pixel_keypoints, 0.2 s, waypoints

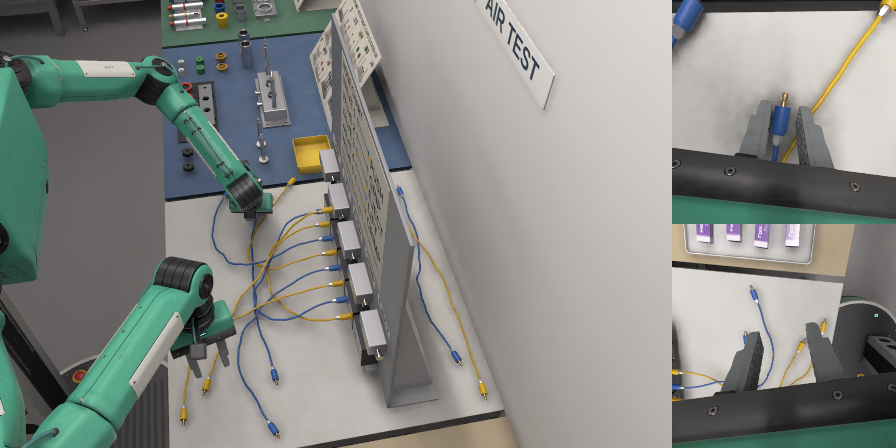R -222 248 1135, 8 76 65, -90 33 -28, 40. L -222 -34 1796, 2 22 98, 100 2 -3, 24. Base. Camera 1355, 0 -65 -76

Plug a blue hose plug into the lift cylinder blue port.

R360640500 L413468499426484499414484499 B500500500
